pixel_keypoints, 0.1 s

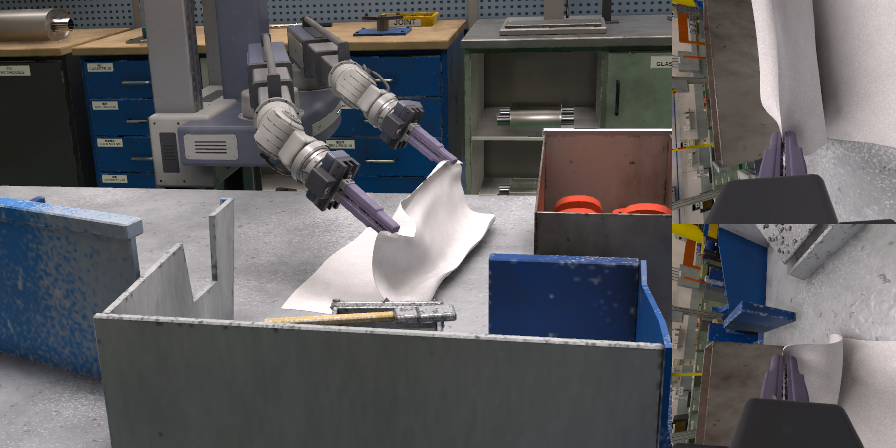R 74 7 1320, 67 60 -43, -41 79 45, 2. L 199 -111 1656, 67 60 -43, -41 78 47, 2. Camera 550, -5 -95 -31

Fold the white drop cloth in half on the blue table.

R480447509532528516525540515 L552360508590433512595423513
